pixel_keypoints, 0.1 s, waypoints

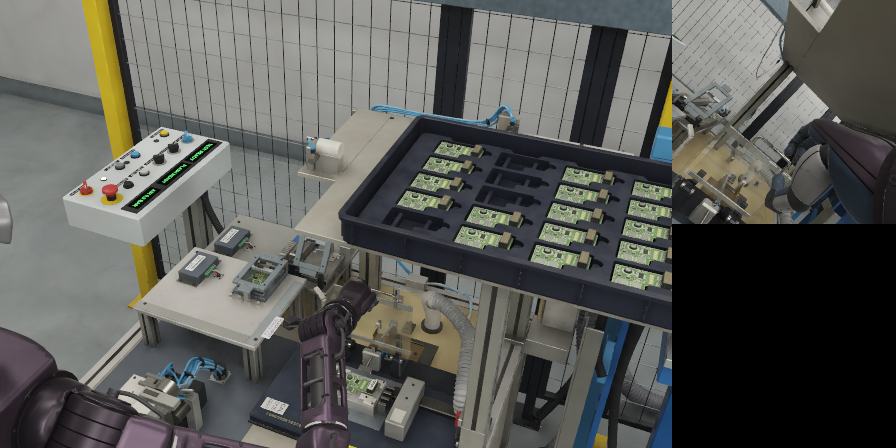R 41 161 1409, 24 41 88, 35 -88 31, 16, tips 14 19 90, 14 59 91, 5 37 62, -9 34 55, -18 32 50. Camera 1212, 0 -82 -57

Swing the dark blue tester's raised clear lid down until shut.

R510577509521621508527599507t500501500i501498499m500500500r500500500l500500500
